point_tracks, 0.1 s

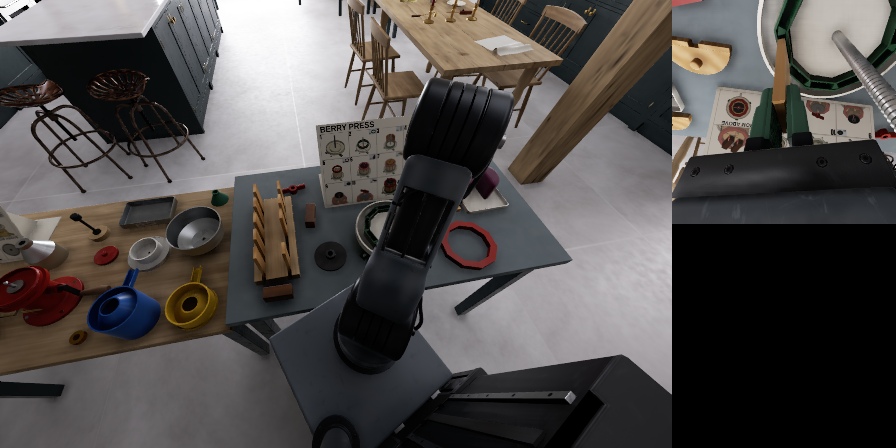R 254 -102 752, 0 57 82, -87 41 -29, 9. Base. Camera 1522, 0 -57 -82
0: (432.0, 157.8, 0.653)
1: (423.0, 187.4, 0.756)
2: (415.5, 191.0, 0.747)
base: (0.000, 0.000, 0.000)

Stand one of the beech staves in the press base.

0: (431.2, 159.0, 0.657)
1: (421.2, 188.8, 0.758)
2: (416.0, 191.3, 0.752)
